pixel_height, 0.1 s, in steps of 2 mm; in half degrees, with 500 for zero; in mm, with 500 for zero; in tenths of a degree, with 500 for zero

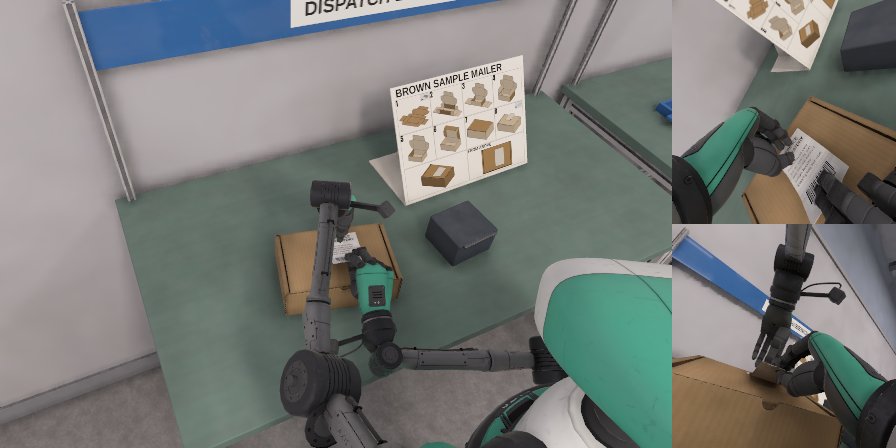R 89 843 655, -27 41 87, 7 -90 44, 0, tips 15 43 122, 23 53 124, 7 55 126, -10 43 56, -22 42 51. L 69 845 733, -1 100 -7, -21 -7 -98, 9, tips 15 -35 124, 21 -58 125, 4 -60 125, -13 -59 122, -28 -61 109. Base. Camera 1834, 5 74 67, 100 -7 0

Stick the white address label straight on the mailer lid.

R350260495t501511496i499493497m500496498r500500500l500500500 L341234491500500500501t500500501i500500500m500500500r500500500l500500500 B500500500
